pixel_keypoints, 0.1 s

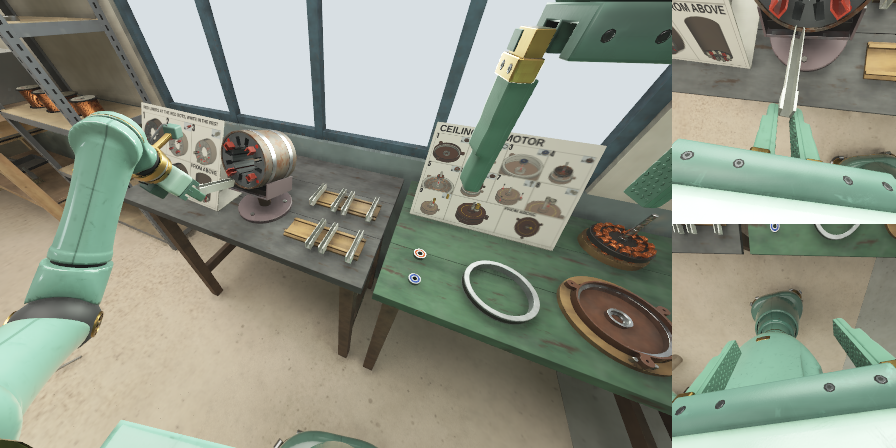R 167 -33 166, 0 71 70, 99 11 -12, 110. L -349 -75 556, 3 27 96, 85 50 -17, 15. Base. Camera 530, 0 -71 -70

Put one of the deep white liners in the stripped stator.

R904085495 L330413537369451533362446528 B500500500
